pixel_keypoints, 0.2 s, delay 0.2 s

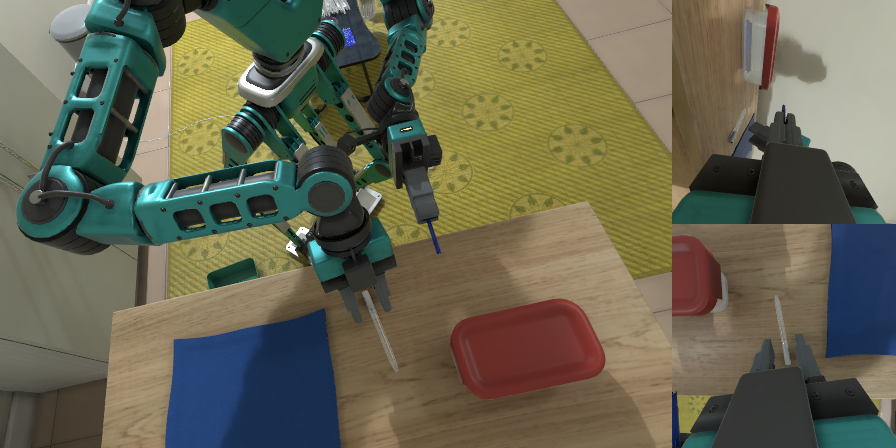R 46 112 553, 27 76 59, -93 35 -2, 32. L 124 -17 548, 17 86 -47, -15 -45 -88, 4. Camera 600, -15 -45 -88

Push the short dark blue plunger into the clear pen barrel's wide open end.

R507529522546612519513632519 L567380500589475504588485496
